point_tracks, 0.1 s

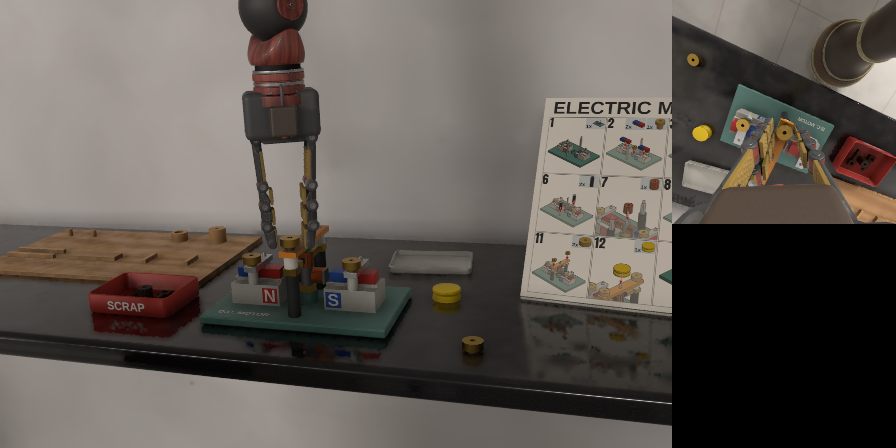R -60 8 939, 5 96 26, -99 9 -13, 33. Camera 376, -5 -97 -26
0: (281.9, 136.8, 0.908)
1: (309.0, 227.5, 0.942)
2: (268.4, 231.2, 0.936)

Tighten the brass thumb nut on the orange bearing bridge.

0: (281.7, 136.5, 0.908)
1: (304.9, 225.1, 0.954)
2: (270.9, 233.2, 0.924)
